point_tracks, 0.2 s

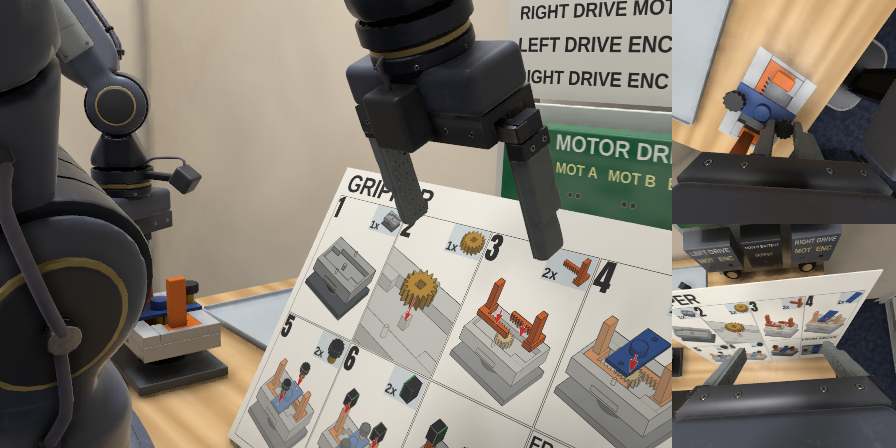R 93 -3 507, 32 83 46, 61 19 -77, 110. L -246 82 883, -1 97 22, -47 19 -86, 25. Base. Camera 379, 1 -98 -22
0: (423.7, 54.1, 0.452)
1: (405.3, 202.4, 0.556)
2: (550.4, 237.1, 0.457)
10: (122.9, 193.0, 0.856)
11: (114.8, 297.5, 0.863)
12: (141.6, 287.2, 0.902)
base: (0.000, 0.000, 0.000)

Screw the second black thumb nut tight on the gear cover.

0: (423.6, 54.1, 0.452)
1: (405.2, 202.4, 0.557)
2: (550.3, 237.0, 0.457)
10: (123.0, 192.6, 0.855)
11: (115.3, 296.0, 0.867)
12: (141.4, 288.0, 0.897)
